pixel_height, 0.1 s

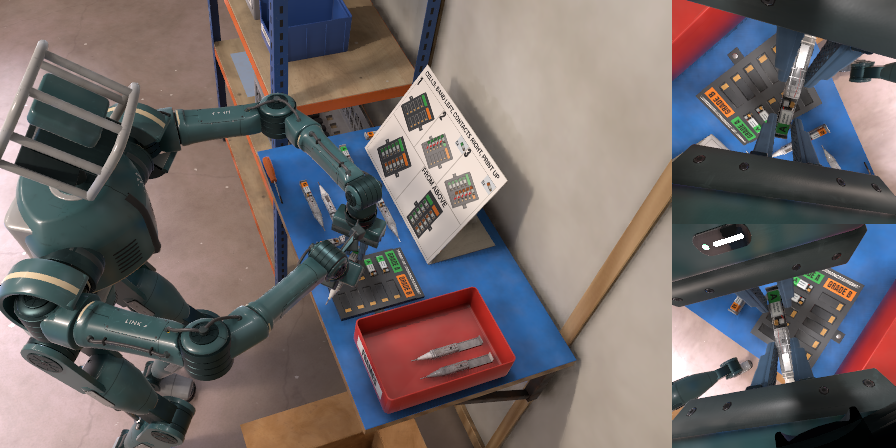R 89 1271 856, 21 87 44, 90 0 -43, 19. L 119 1269 916, 0 100 0, -90 0 43, 21. Base. Camera 1378, 5 79 62, 100 -6 0

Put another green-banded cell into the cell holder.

R342272107500500500482 L354251107 B500500500
